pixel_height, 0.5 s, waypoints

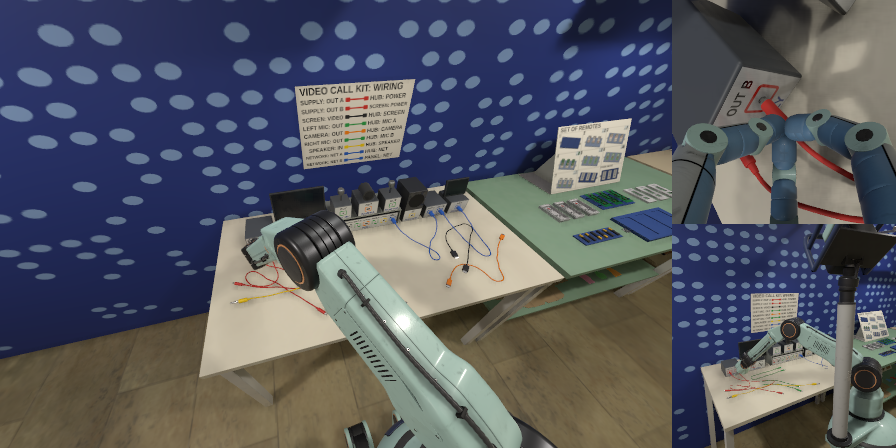R -274 688 581, -20 70 68, 20 71 -67, 0, tips 0 -7 145, 8 5 143, -7 4 143. Base. Head -14 44. Camera 731, 0 69 72, 100 0 0

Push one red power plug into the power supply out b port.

R267246043532500509499t500497502i492496495m510495494 B500500500
